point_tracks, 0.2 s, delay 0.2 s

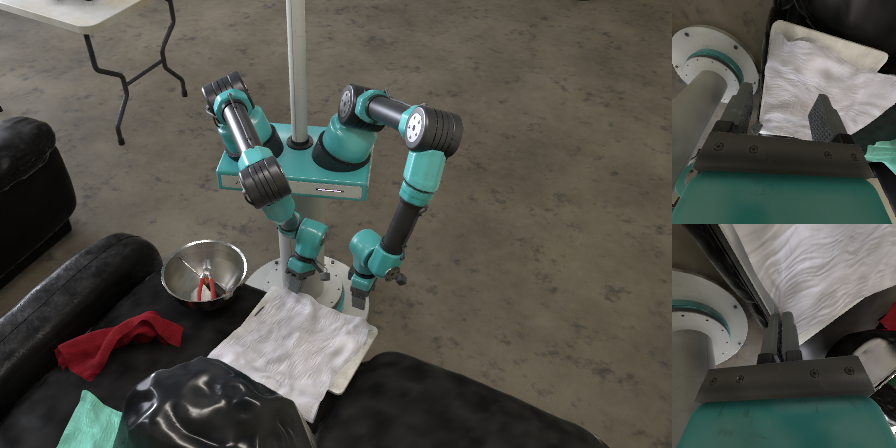R -130 202 1995, -31 90 30, -52 11 -85, 2. L 80 204 1801, -3 74 67, -41 60 -68, 70. Camera 2057, 1 -73 -69
0: (305.2, 253.1, 1.958)
1: (296.1, 285.9, 2.004)
2: (292.1, 287.2, 1.985)
10: (365.8, 264.9, 1.721)
11: (356.9, 304.8, 1.771)
12: (368.8, 283.5, 1.832)

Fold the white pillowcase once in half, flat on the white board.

0: (305.2, 253.1, 1.958)
1: (296.4, 285.8, 2.006)
2: (291.8, 287.3, 1.984)
10: (371.5, 270.5, 1.757)
11: (355.5, 306.3, 1.807)
12: (367.3, 291.9, 1.860)
